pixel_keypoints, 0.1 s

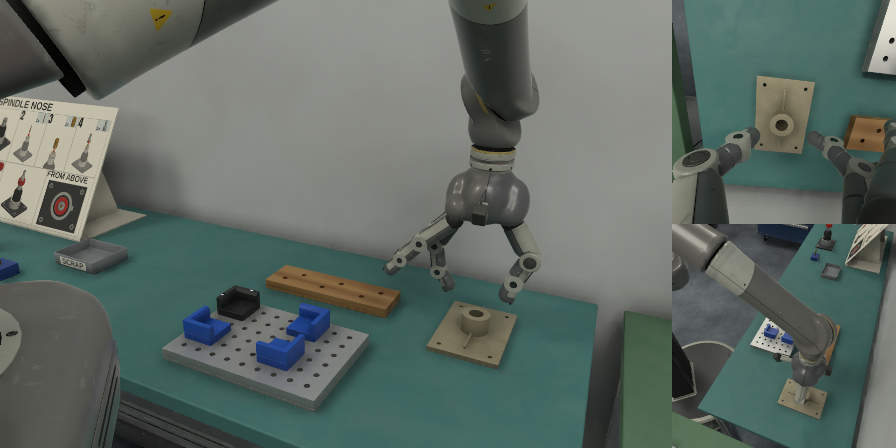R 209 87 805, -2 94 35, -91 -16 37, 63, tips 0 -45 176, 30 124 157, 0 42 178, -30 125 157. Base. Camera 453, 1 -94 -35

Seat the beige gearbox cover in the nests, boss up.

R649477503671599502611583504t500499500i500500500m500500500r500500500 B500500500
